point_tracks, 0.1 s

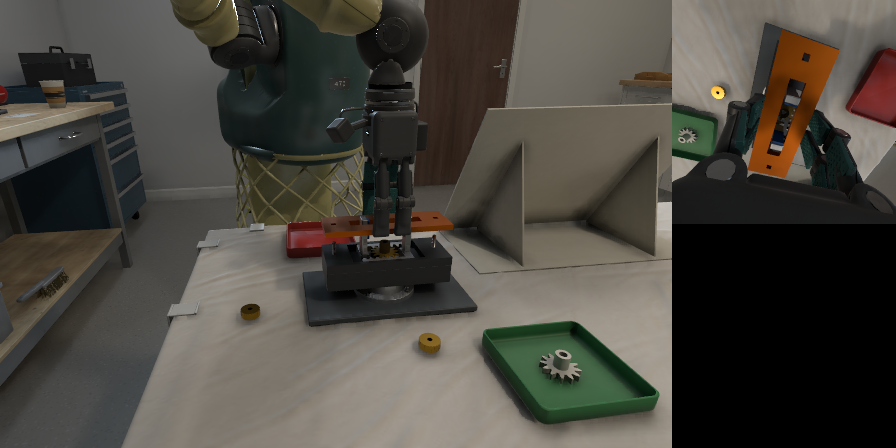R 70 -12 576, 1 93 37, -14 -37 92, 57. Base. Camera 334, -1 -93 -37
0: (387.5, 129.0, 0.531)
1: (391.7, 224.4, 0.540)
2: (378.0, 205.5, 0.611)
base: (0.000, 0.000, 0.000)

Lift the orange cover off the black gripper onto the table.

0: (388.2, 118.3, 0.526)
1: (391.1, 213.2, 0.541)
2: (379.3, 198.1, 0.601)
